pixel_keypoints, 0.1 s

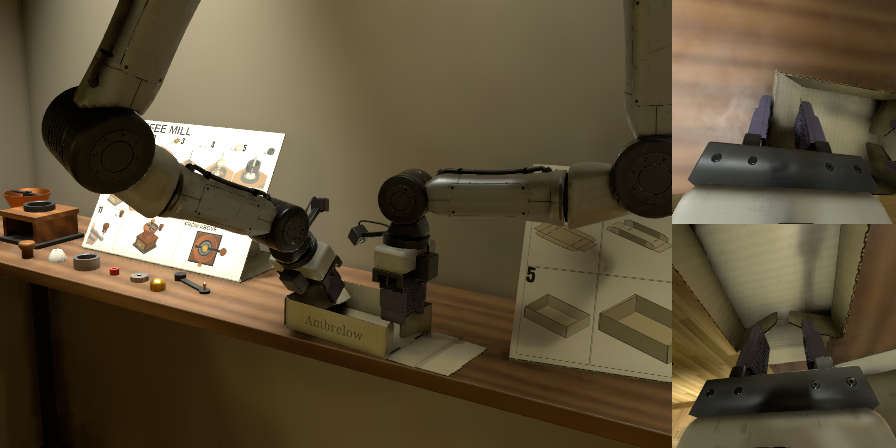R 100 128 1099, -2 97 24, 60 -18 78, 42. L -18 104 1207, 40 60 69, 79 15 -59, 32. Base. Camera 440, 2 -97 -24

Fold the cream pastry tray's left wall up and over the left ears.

R570515500556638502576622499 L454545505494611508475603503 B500500500
